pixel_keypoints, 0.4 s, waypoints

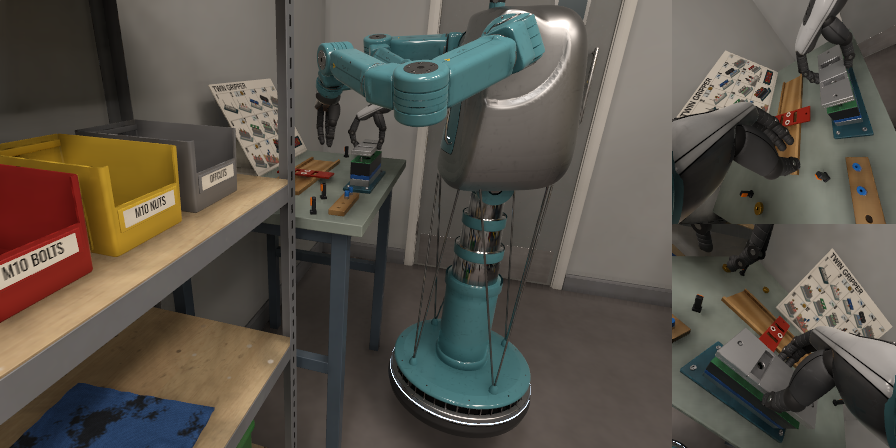R 93 -235 1243, -2 92 39, -96 -13 26, 51, tips 15 12 124, 24 78 125, 6 78 125. L -22 -216 1084, -3 93 36, 29 35 -89, 21, tips 15 -29 125, 23 -64 126, 6 -65 126. Base. Camera 1210, 3 -93 -37

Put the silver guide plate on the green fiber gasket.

R532318501539382502521379499t502516499i499493500m500492498 L492301500493376497488372503t500500500i500500500m500500500
